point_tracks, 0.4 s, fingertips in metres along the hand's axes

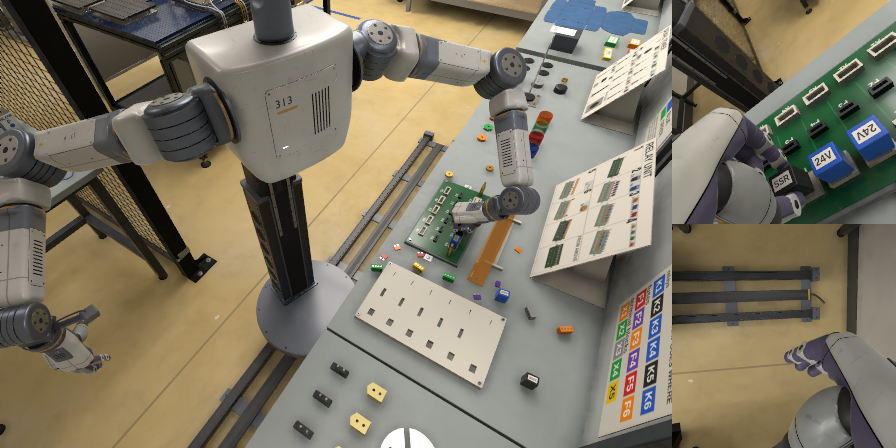R -557 260 844, -20 -7 98, 23 97 12, 96, tips 15 -12 123, 21 106 124, 4 106 125, -13 107 122, -28 104 102. L 370 15 1080, 3 63 78, 85 40 -35, 8, tips 15 -30 124, 15 -60 125, 7 -45 63, -10 -42 56, -22 -41 51. Base. Camera 910, -2 -63 -78
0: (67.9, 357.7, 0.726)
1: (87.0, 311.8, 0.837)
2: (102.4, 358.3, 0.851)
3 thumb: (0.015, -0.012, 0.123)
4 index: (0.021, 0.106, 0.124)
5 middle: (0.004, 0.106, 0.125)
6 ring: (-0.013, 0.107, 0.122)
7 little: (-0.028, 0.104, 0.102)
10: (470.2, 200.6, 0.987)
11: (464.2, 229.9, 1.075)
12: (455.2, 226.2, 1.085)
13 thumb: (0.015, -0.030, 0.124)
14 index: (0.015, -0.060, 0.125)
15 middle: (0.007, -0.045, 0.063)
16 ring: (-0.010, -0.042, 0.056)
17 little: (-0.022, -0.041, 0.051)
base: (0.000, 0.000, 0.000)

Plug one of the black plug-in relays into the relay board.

0: (68.0, 357.8, 0.726)
1: (87.1, 311.9, 0.837)
2: (102.5, 358.4, 0.851)
10: (469.7, 202.0, 0.991)
11: (462.5, 230.5, 1.080)
12: (456.0, 227.8, 1.087)
13 thumb: (0.017, -0.055, 0.115)
14 index: (0.020, -0.037, 0.116)
15 middle: (0.007, -0.044, 0.064)
17 little: (-0.021, -0.041, 0.052)
